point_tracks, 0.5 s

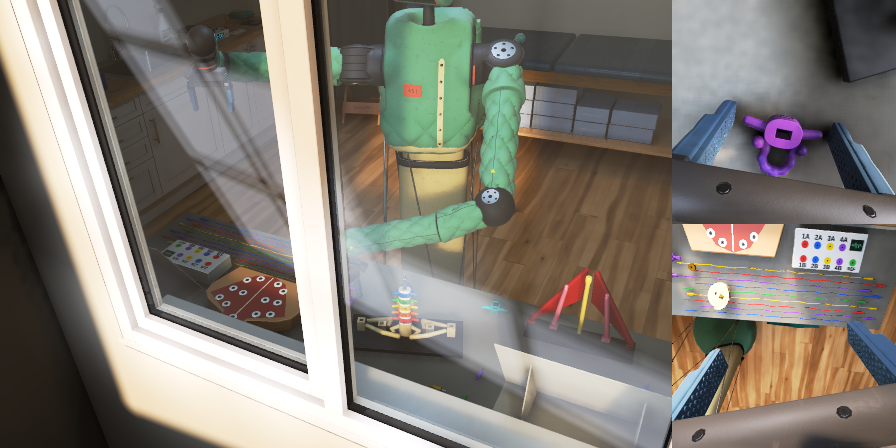R -383 -366 1970, 7 84 53, -97 -5 22, 110. L 48 252 2049, 26 89 38, -63 45 -63, 84. Base. Camera 2097, -7 -85 -53
0: (205.7, 68.7, 1.906)
1: (232.1, 106.4, 1.956)
2: (193.5, 105.8, 1.984)
10: (340.2, 268.8, 2.004)
11: (339.5, 309.1, 2.016)
12: (359.4, 292.2, 2.082)
base: (0.000, 0.000, 0.000)

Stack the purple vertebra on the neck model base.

0: (205.8, 68.7, 1.906)
1: (232.2, 106.4, 1.956)
2: (193.5, 105.8, 1.984)
10: (340.0, 268.5, 2.002)
11: (341.8, 306.8, 2.023)
12: (357.0, 293.9, 2.072)
